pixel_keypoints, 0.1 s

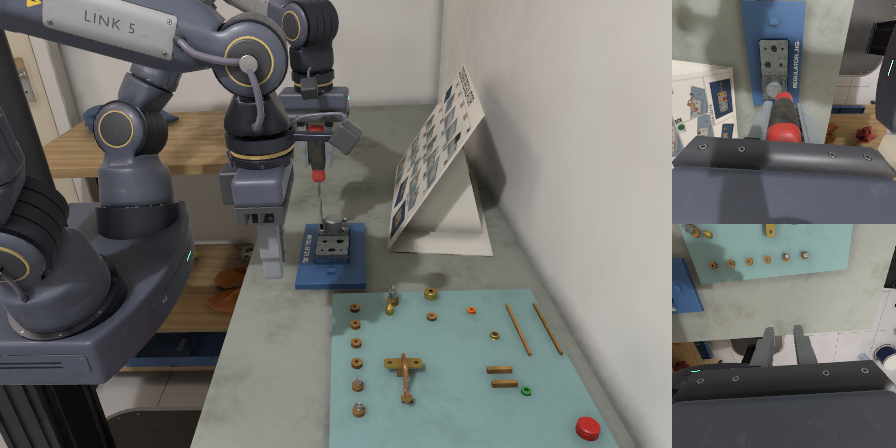R -69 40 574, 4 88 47, -1 47 -88, 24. L -32 -114 890, 4 88 48, -99 -2 12, 29. Base. Camera 1350, -4 -88 -47

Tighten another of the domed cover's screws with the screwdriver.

R427403500 L477300502477401504487405497
